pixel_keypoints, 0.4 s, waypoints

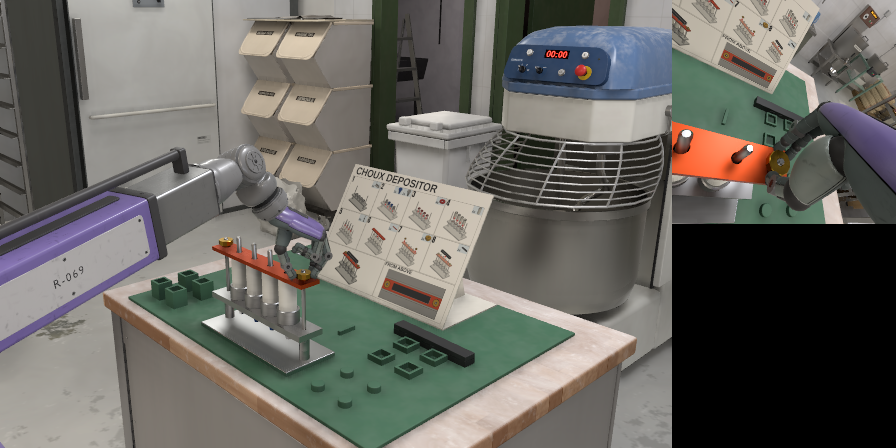R -60 86 1255, -1 96 28, 95 -8 31, 23, tips 16 29 121, 23 67 123, 6 66 122, -8 28 65, -16 31 56. Base. Camera 1550, 0 -95 -30

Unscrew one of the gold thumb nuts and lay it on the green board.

R466473499464573495468565505t500514496i499494499m500494498r500500498l501500501 B500500500
